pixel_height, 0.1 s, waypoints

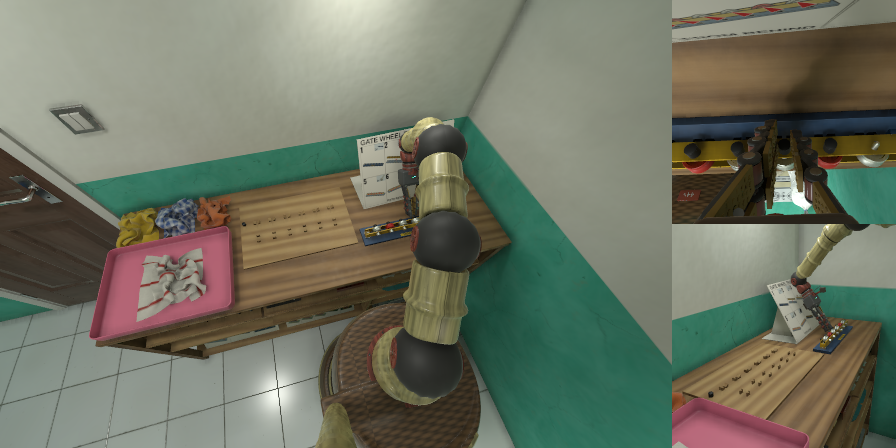R 317 883 599, 14 81 -57, 97 0 24, 14. Base. Camera 934, 0 86 52, 100 0 0

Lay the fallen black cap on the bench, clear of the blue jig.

R411209055501500500496 B500499500
